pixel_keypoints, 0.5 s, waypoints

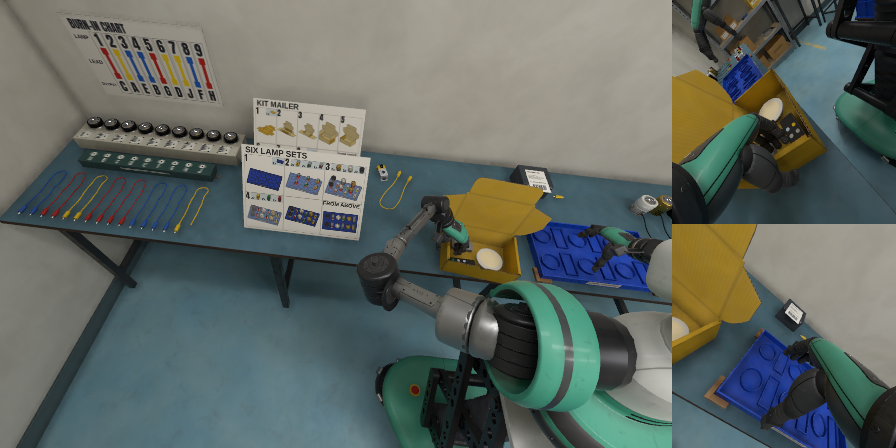R 776 82 945, -4 50 86, 6 -86 51, 96, tips 15 -10 124, 21 103 125, 4 103 125, -13 104 121, -28 102 103. L 381 87 1051, -5 57 82, -97 -21 9, 42, tips 15 -18 125, 21 -75 126, 4 -75 126, -12 -75 122, -27 -77 110. Base. Camera 1746, 5 -57 -82

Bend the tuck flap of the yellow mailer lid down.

R783510500t500501500i500500500m500500500r500500500l500500500 L623507501603534500617539501t500494500i500506500m500506500r500505500l500504500
